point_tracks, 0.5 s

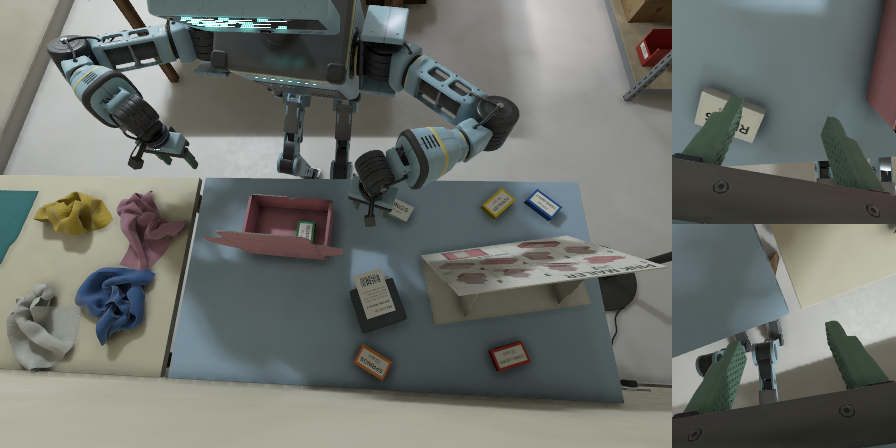R -437 -174 973, 6 33 94, -98 -16 12, 70. L 96 -40 929, 6 34 94, -94 -31 18, 69. Base. Camera 980, -6 -34 -94
0: (156.8, 137.1, 0.860)
1: (194.8, 163.5, 0.967)
2: (165.4, 158.9, 0.978)
10: (372.2, 188.8, 0.816)
11: (355.0, 203.1, 0.936)
12: (386.4, 213.0, 0.921)
base: (0.000, 0.000, 0.000)

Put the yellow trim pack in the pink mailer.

0: (156.8, 137.1, 0.860)
1: (194.7, 163.5, 0.967)
2: (165.3, 158.9, 0.978)
10: (425.8, 180.9, 0.820)
11: (402.0, 193.6, 0.943)
12: (433.4, 208.6, 0.922)
